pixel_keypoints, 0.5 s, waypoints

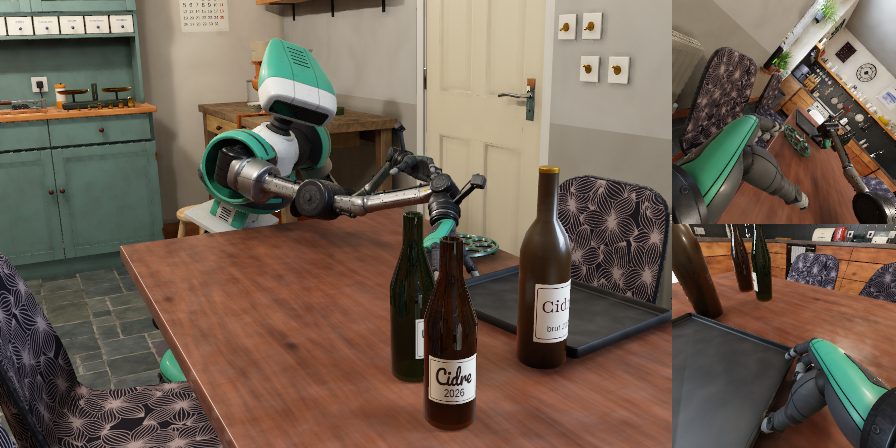R 238 114 1401, 38 90 -24, -75 15 -64, 69, tips 14 -12 122, 16 100 125, 6 43 74, -10 40 66, -21 39 60. L 215 -144 1986, -38 37 -85, -92 -4 39, 96, tips 15 12 123, 21 -106 124, 4 -106 125, -13 -107 122, -28 -104 102. Camera 1238, -3 -97 -25

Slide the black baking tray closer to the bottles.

R594506501631583497607594505t509503501i495491502m500500499l500500500 L587404500556422500596423500
